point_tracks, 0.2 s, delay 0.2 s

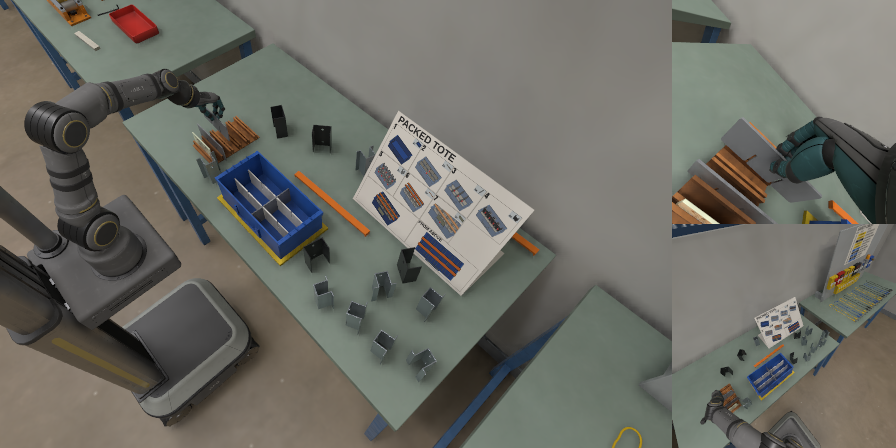R -377 -330 1269, 0 53 85, 76 -55 34, 0, tips 13 34 104, 19 44 105, 3 45 105. Base. Camera 1031, 0 -52 -85
0: (202.0, 84.2, 1.167)
1: (209.8, 117.3, 1.266)
2: (215.4, 114.3, 1.273)
3: (0.013, 0.034, 0.104)
4: (0.019, 0.044, 0.105)
5: (0.003, 0.045, 0.105)
base: (0.000, 0.000, 0.000)

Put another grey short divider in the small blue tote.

0: (198.7, 70.9, 1.117)
1: (206.8, 106.2, 1.217)
2: (213.0, 103.6, 1.222)
3: (0.014, 0.050, 0.098)
4: (0.017, 0.034, 0.100)
5: (0.004, 0.041, 0.102)
